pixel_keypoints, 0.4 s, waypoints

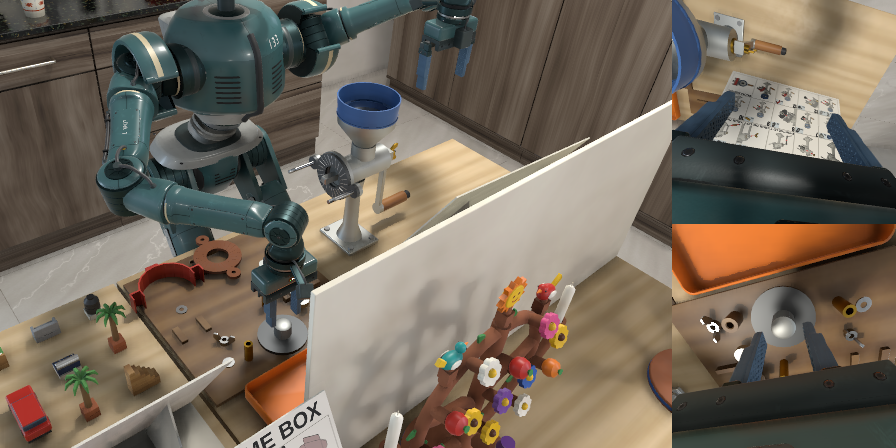R -96 163 1122, -7 78 62, -77 35 -53, 44. L 221 -309 1277, -7 78 62, 77 -35 54, 110. Base. Camera 1682, 7 -78 -62

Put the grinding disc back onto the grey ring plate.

R448584526461642524433664524 L614194500 B500500500
